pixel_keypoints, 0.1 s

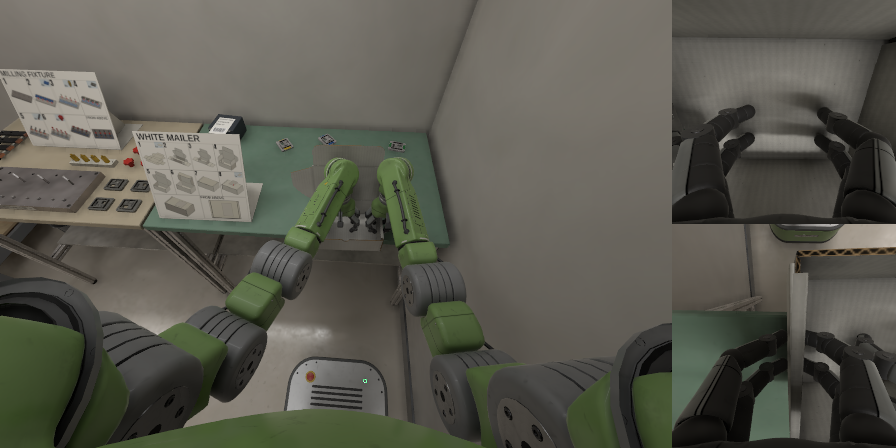R 157 9 850, 1 56 83, -100 -2 2, 9, tips 19 -2 144, 18 23 144, -18 23 144, -18 -2 145. L 15 3 873, 0 55 84, -100 -4 3, 69, tips 18 44 146, 18 -40 146, -18 -44 146, -18 46 146. Base. Head 4 56. Camera 1604, 0 -56 -83

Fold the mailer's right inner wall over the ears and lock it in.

R550463480549497483538496482t500500498i500503500m500504500r500501498 L504474512490503509517505509t500500500i500493502m500499500r500491500 B500500500 E500500
